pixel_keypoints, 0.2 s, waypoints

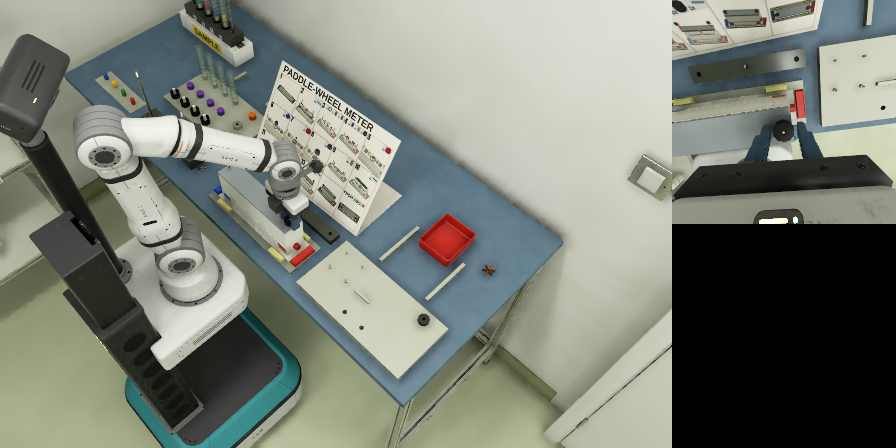R -115 -12 1500, 0 56 83, 65 62 -43, 37. Base. Camera 1356, 0 -56 -83

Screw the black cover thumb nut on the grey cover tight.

R450448499443485496463498503 B500500500
